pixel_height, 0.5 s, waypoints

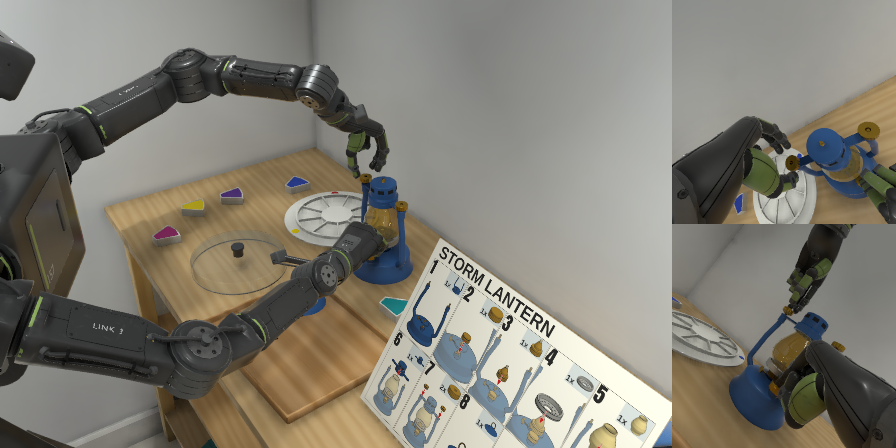R 47 802 1187, 38 72 59, 39 -70 60, 0, tips 21 44 81, 17 49 125, 6 44 74, -10 40 66, -22 38 60. L 47 665 1284, 0 100 0, -78 0 -62, 34, tips 15 -22 124, 24 -71 125, 6 -71 125, -10 -40 66, -22 -40 59. Base. Camera 870, -1 53 85, 100 2 0

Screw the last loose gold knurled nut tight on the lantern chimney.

R368258052497501501500t500500500i503485494m500500500r500499500l500501500 L365166207500481500501t500500500i501500500m500500500r500500500l501501500 B500500500
